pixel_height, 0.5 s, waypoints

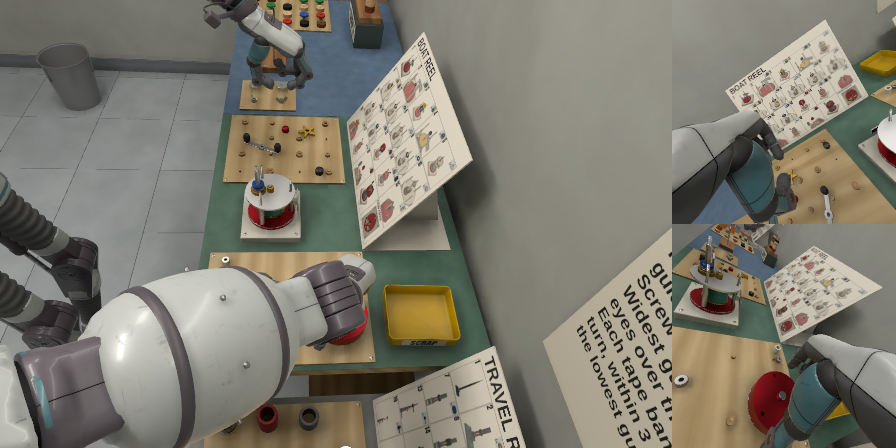R 66 681 353, 1 100 -1, 50 0 86, 85, tips 22 -14 152, 22 130 152, 9 54 93. L -77 560 824, 0 100 0, -100 0 -7, 13, tips 24 -35 134, 26 -81 135, 9 -54 93. Base. Camera 728, 6 78 62, 100 -8 0

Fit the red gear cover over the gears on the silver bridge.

R340313025500500500500m500500500 L280087168500500500501t500501500i500499500m500500499
